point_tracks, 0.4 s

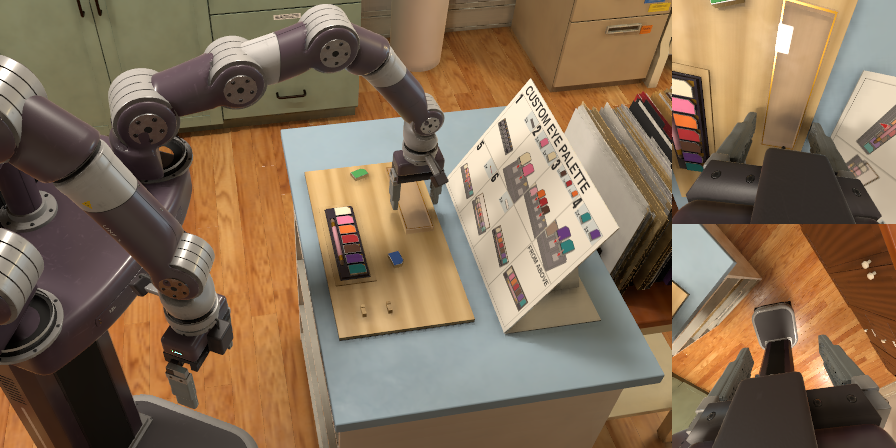R -185 204 1055, -1 69 73, -36 67 -64, 94. L 164 -53 1568, 0 69 73, 98 -14 13, 76. Base. Camera 1153, 0 -69 -73
0: (193.1, 316.8, 0.968)
1: (222.8, 336.4, 1.092)
2: (184.6, 400.9, 1.018)
10: (418.0, 154.9, 1.481)
11: (435.2, 194.8, 1.575)
12: (391.2, 201.0, 1.562)
base: (0.000, 0.000, 0.000)

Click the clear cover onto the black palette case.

0: (193.0, 317.0, 0.968)
1: (222.7, 336.4, 1.092)
2: (184.4, 401.0, 1.018)
10: (417.7, 157.8, 1.486)
11: (434.9, 197.6, 1.580)
12: (390.9, 203.5, 1.567)
